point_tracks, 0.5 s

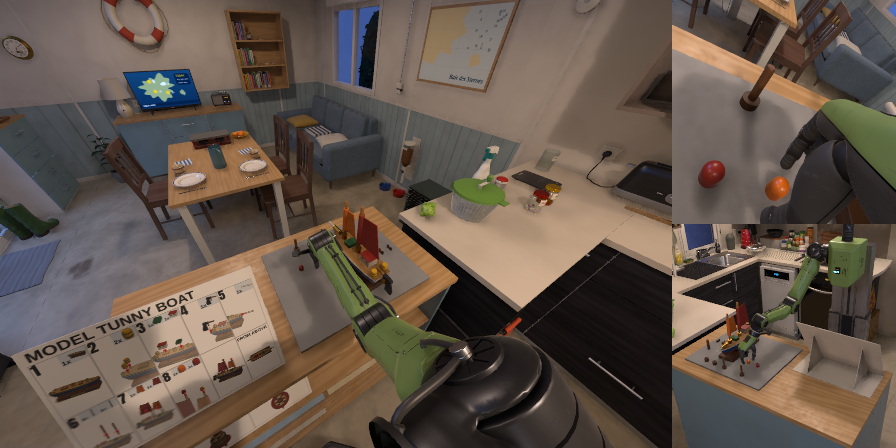R -79 141 875, -1 76 64, -18 -64 75, 26, tips 15 18 125, 15 75 126, 6 43 75, -10 40 66. Base. Head -34 40. Camera 703, 0 -76 -64
0: (313.2, 236.8, 0.798)
1: (315.5, 263.6, 0.858)
2: (314.2, 254.7, 0.892)
3: (0.015, 0.018, 0.125)
4: (0.015, 0.075, 0.126)
5: (0.006, 0.043, 0.075)
6: (-0.010, 0.040, 0.066)
base: (0.000, 0.000, 0.000)
head: (-0.596, 0.700)

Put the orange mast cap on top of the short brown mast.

0: (313.2, 236.8, 0.798)
1: (315.4, 262.4, 0.862)
2: (314.4, 255.7, 0.888)
3: (0.015, 0.026, 0.125)
4: (0.015, 0.067, 0.126)
5: (0.006, 0.043, 0.074)
